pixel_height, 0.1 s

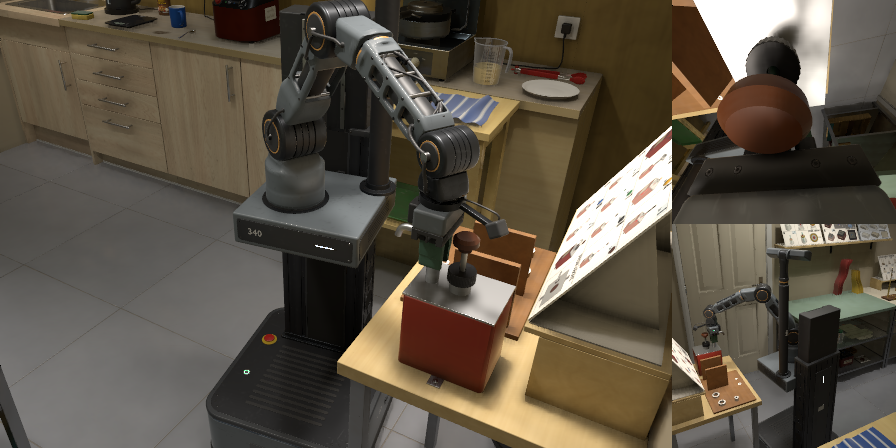R 170 546 818, -1 100 0, -51 0 -86, 20. Base. Camera 748, 1 51 86, 100 -1 0

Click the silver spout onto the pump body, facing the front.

R433255201501500502494 B500500500
